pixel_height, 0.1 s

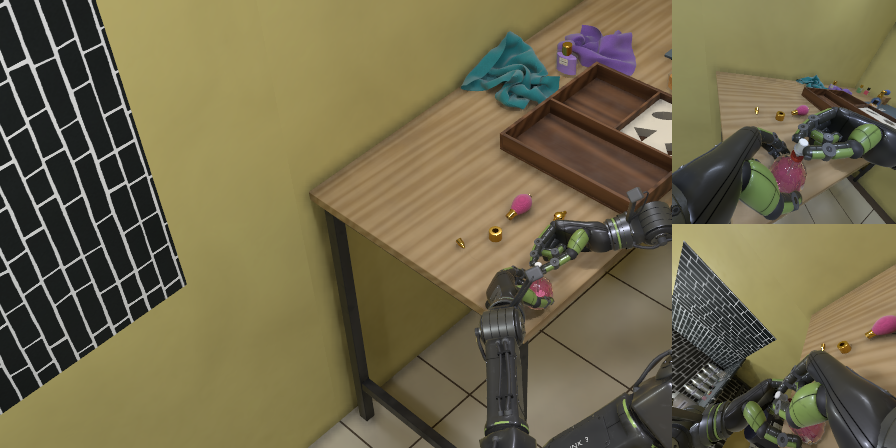R 212 1387 1292, -72 21 -66, -68 0 74, 1, tips 15 36 124, 16 59 125, 7 45 64, -10 41 57, -22 41 52. L 202 1449 1285, 66 62 42, 54 0 -84, 49, tips 15 -14 124, 24 -77 125, 6 -80 125, -10 -43 56, -22 -42 51. Base. Camera 1484, -8 69 72, 99 12 0

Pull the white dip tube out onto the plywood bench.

R540262099500500500499t500507498i501494498m500500500r500500500l500500500 L535289035500500500485t502473494i499512498m500514497r500500500l501501501 B500500500
